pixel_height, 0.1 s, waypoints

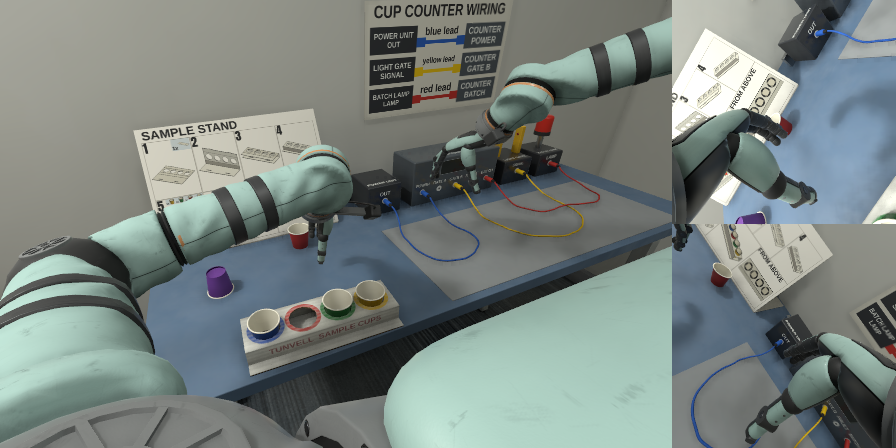R 229 278 619, 0 100 0, -60 0 80, 81, tips 12 -11 103, 18 89 104, 3 89 106. L -45 346 509, -11 99 2, 15 4 -99, 66, tips 13 0 104, 18 -78 105, 4 -78 106. Base. Camera 444, -2 51 86, 100 4 0

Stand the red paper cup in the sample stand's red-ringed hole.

R453181167500500500500t500500501i500500500m500500500 L310236098502499502499t500500500i500500500m500500500 B500500500
